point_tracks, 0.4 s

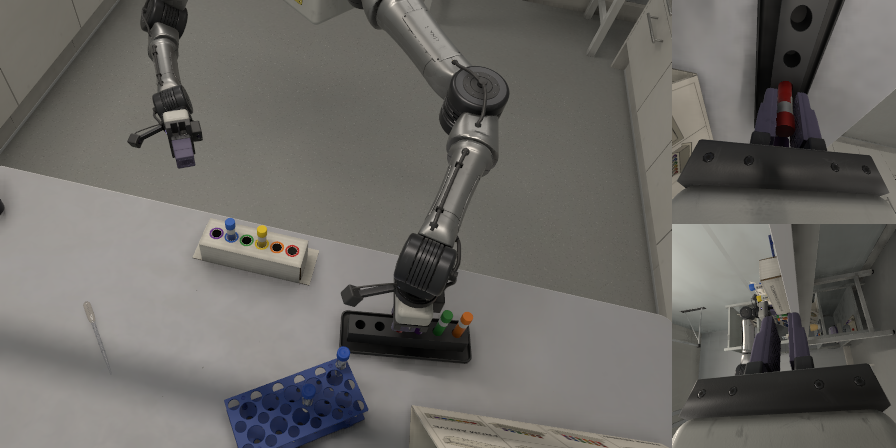R -328 -142 1225, 30 79 -53, -8 57 82, 13. L 114 158 951, -8 58 81, 6 -81 58, 17. Base. Camera 937, 8 -58 -81
0: (175.6, 118.9, 1.288)
1: (183.0, 152.4, 1.211)
2: (185.0, 162.5, 1.238)
10: (417.0, 281.7, 0.853)
11: (402.8, 307.1, 0.962)
12: (403.0, 327.1, 0.940)
base: (0.000, 0.000, 0.000)

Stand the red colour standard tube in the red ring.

10: (421.2, 270.5, 0.825)
11: (406.1, 299.0, 0.932)
12: (406.4, 317.6, 0.912)
